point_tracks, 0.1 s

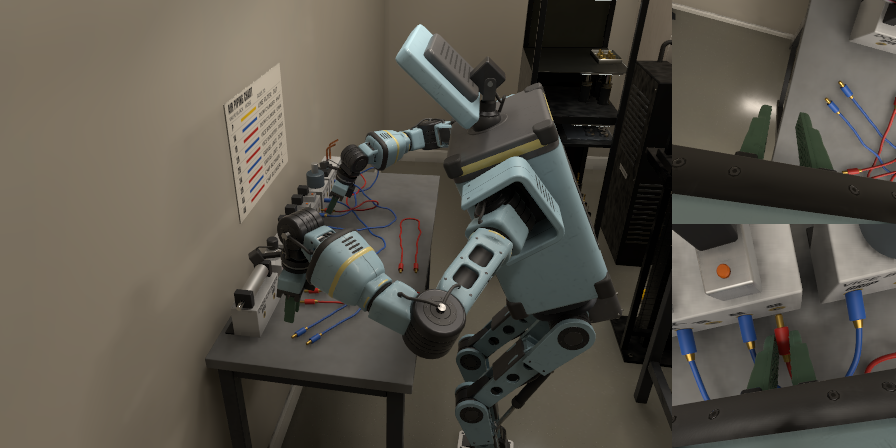R -19 -52 1902, -38 77 52, 21 -47 86, 13. L -94 186 1184, -12 85 51, 21 -48 85, 28. Base. Camera 916, -4 -88 -48
0: (342.9, 179.5, 1.840)
1: (328.3, 210.0, 1.888)
2: (330.4, 205.6, 1.916)
10: (296.0, 264.5, 1.123)
11: (294.1, 303.4, 1.204)
12: (287.8, 317.3, 1.163)
base: (0.000, 0.000, 0.000)

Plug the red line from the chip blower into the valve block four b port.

0: (341.1, 179.4, 1.841)
1: (326.9, 208.9, 1.895)
2: (328.2, 206.3, 1.912)
10: (295.9, 264.6, 1.122)
11: (294.1, 303.4, 1.204)
12: (287.8, 317.3, 1.163)
